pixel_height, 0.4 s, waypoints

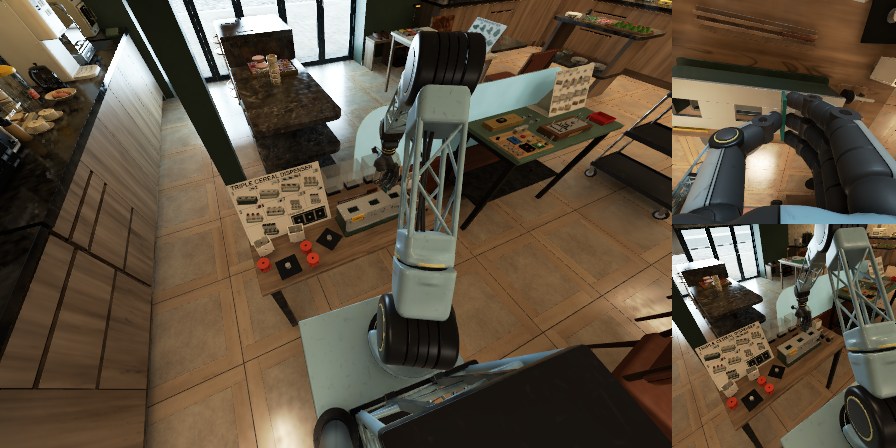R 231 754 803, 6 100 -3, 87 -4 48, 0, tips 0 -13 175, 30 10 178, 0 10 178, -30 9 178. Base. Camera 937, 0 80 60, 100 0 0

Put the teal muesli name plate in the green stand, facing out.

R389185185503448495500t500520489i500486494m500488495r500486494 B500500500
